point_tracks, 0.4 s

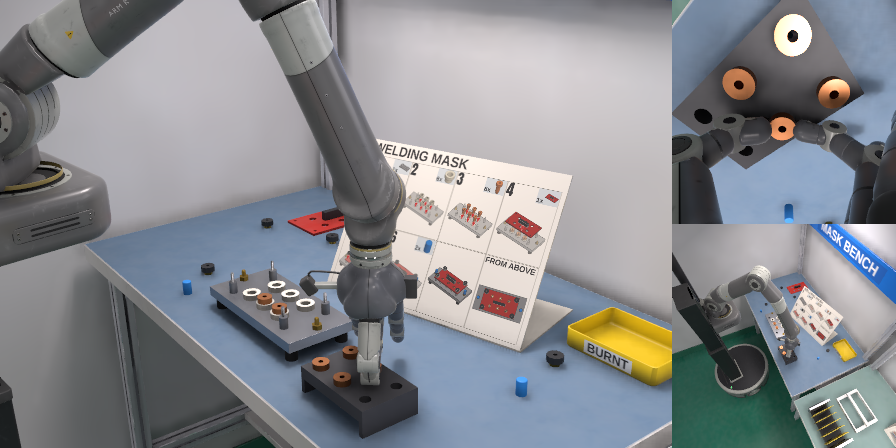R 55 215 1222, 3 93 36, 13 -36 92, 19, tips 0 -24 156, 30 114 166, 0 19 159, -30 108 170. Base. Camera 685, -3 -93 -36
0: (370.8, 294.9, 1.179)
1: (371.1, 374.7, 1.204)
2: (373.4, 361.0, 1.240)
3: (0.000, -0.024, 0.156)
4: (0.030, 0.114, 0.166)
5: (0.000, 0.019, 0.159)
6: (-0.030, 0.108, 0.170)
base: (0.000, 0.000, 0.000)

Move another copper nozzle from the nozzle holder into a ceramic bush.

0: (369.7, 266.6, 1.164)
1: (370.5, 345.4, 1.195)
2: (372.0, 337.3, 1.218)
3: (0.000, -0.008, 0.148)
4: (0.030, 0.104, 0.172)
5: (0.000, -0.007, 0.144)
6: (-0.030, 0.108, 0.169)
